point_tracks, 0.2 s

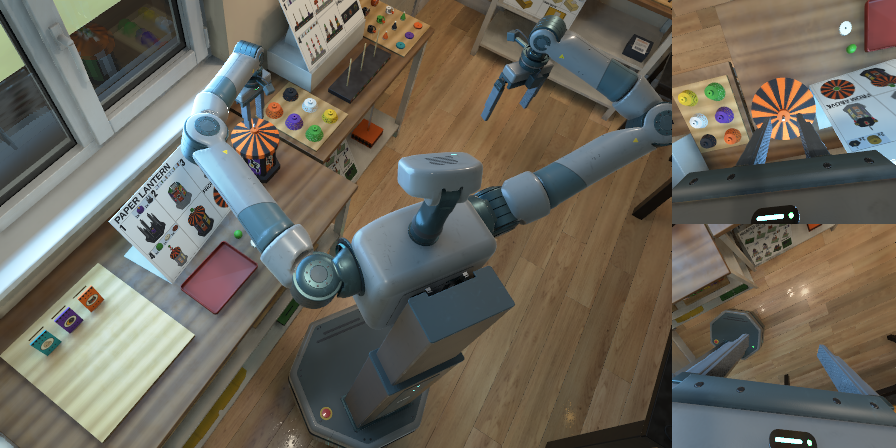R 488 -331 1411, -9 49 86, 90 -32 28, 128. L -264 -338 1584, -9 50 86, -60 66 -45, 46. Base. Camera 1490, 9 -49 -87
0: (522.1, 76.6, 1.307)
1: (483.4, 114.6, 1.390)
2: (525.0, 101.5, 1.432)
10: (250.9, 91.2, 1.480)
11: (246.2, 124.3, 1.569)
12: (260.0, 112.7, 1.598)
base: (0.000, 0.000, 0.000)

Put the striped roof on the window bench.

0: (522.1, 76.7, 1.307)
1: (483.3, 114.7, 1.390)
2: (524.9, 101.5, 1.431)
10: (250.8, 92.2, 1.485)
11: (246.1, 125.0, 1.574)
12: (259.8, 113.3, 1.603)
